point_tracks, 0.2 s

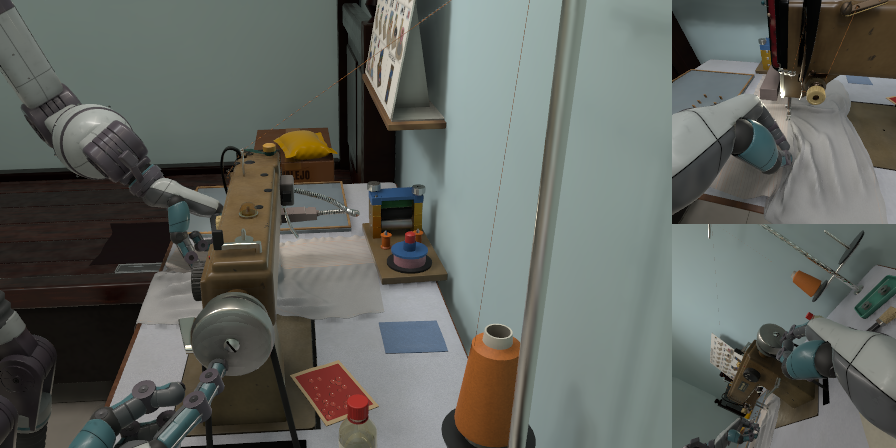R -193 172 652, 0 -48 87, 100 -3 -2, 0, tips 44 96 117, 46 133 151, 7 50 81. L -232 72 1127, 18 98 -7, -88 13 -46, 0, tips 22 -46 153, 25 -66 153, 9 -54 91. Base. Camera 547, -2 -91 -41
0: (110.1, 490.5, 0.547)
1: (137.0, 391.0, 0.652)
2: (156.4, 390.5, 0.652)
3: (0.044, 0.096, 0.117)
4: (0.046, 0.133, 0.151)
5: (0.007, 0.050, 0.081)
10: (192.7, 197.6, 1.135)
11: (198.6, 264.7, 1.122)
12: (209.6, 262.9, 1.132)
13: (0.022, -0.046, 0.153)
14: (0.025, -0.066, 0.153)
15: (0.009, -0.054, 0.091)
base: (0.000, 0.000, 0.000)

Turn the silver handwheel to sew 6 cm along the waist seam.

0: (164.3, 459.6, 0.555)
1: (174.7, 369.0, 0.660)
2: (194.6, 367.9, 0.661)
3: (0.044, 0.095, 0.117)
4: (0.038, 0.119, 0.155)
10: (193.8, 199.5, 1.138)
11: (199.3, 266.5, 1.126)
12: (210.2, 264.7, 1.135)
13: (0.021, -0.046, 0.153)
14: (0.024, -0.070, 0.155)
